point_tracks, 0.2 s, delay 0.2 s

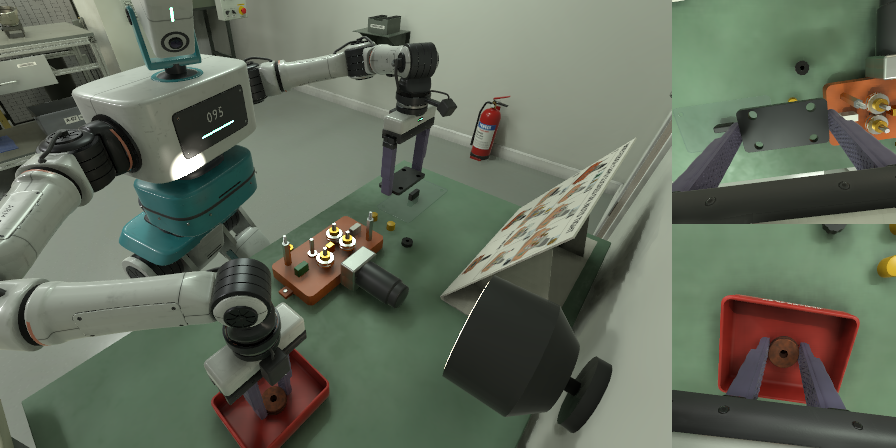R -102 277 541, 1 77 63, 69 -46 56, 39. L 157 -108 802, 1 77 63, -69 47 -56, 111. Base. Camera 575, -1 -77 -64
0: (260.2, 356.6, 0.465)
1: (256.2, 410.3, 0.524)
2: (285.5, 382.5, 0.557)
10: (407.6, 129.7, 0.726)
11: (384.6, 189.0, 0.765)
12: (416.6, 167.3, 0.839)
base: (0.000, 0.000, 0.000)

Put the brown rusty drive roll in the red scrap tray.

0: (260.3, 356.6, 0.465)
1: (250.1, 416.1, 0.518)
2: (290.8, 377.5, 0.564)
10: (407.6, 129.5, 0.726)
11: (385.9, 188.0, 0.768)
12: (415.5, 167.9, 0.836)
